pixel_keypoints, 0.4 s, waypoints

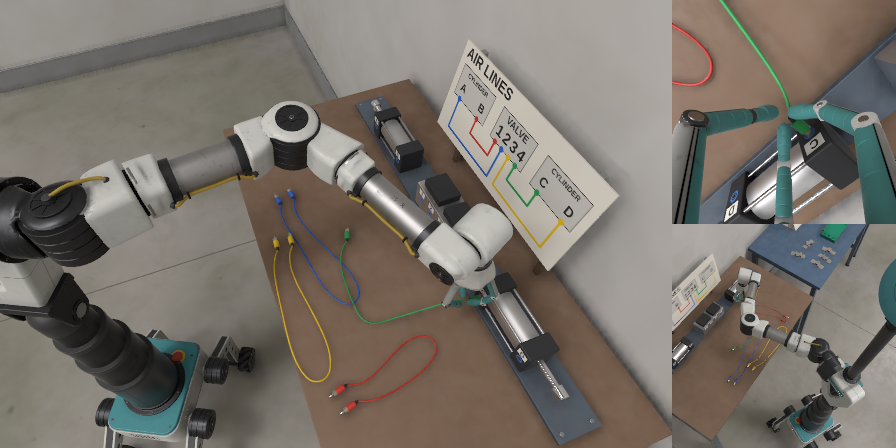R 281 166 962, 15 52 84, 81 -56 20, 12, tips 0 -13 199, 11 6 199, -11 6 200. Base. Camera 968, -4 -57 -82

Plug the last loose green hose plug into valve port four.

R592535515583586509593561521t500494500i505504500m494503500 B500500500
